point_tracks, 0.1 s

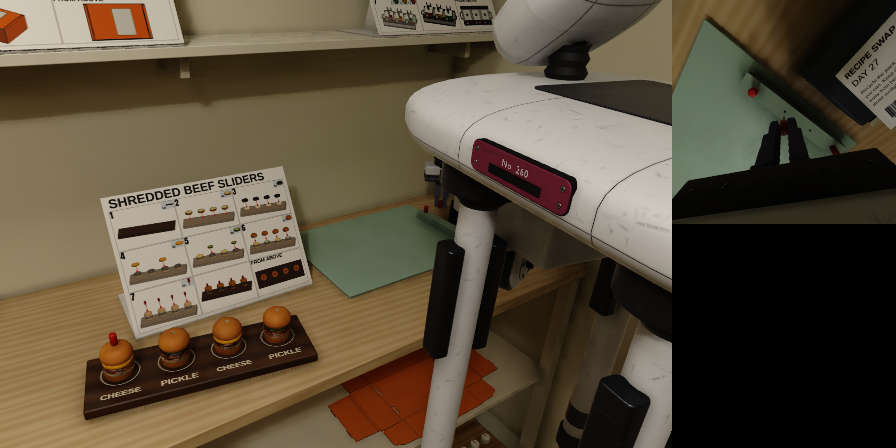R 314 -65 1492, -2 90 44, 99 7 -9, 12. Base. Camera 673, 2 -90 -43
0: (444.2, 163.6, 1.439)
1: (434.1, 201.2, 1.493)
2: (444.8, 201.9, 1.490)
base: (0.000, 0.000, 0.000)

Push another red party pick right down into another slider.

0: (443.6, 154.1, 1.419)
1: (433.9, 192.5, 1.473)
2: (443.7, 193.2, 1.470)
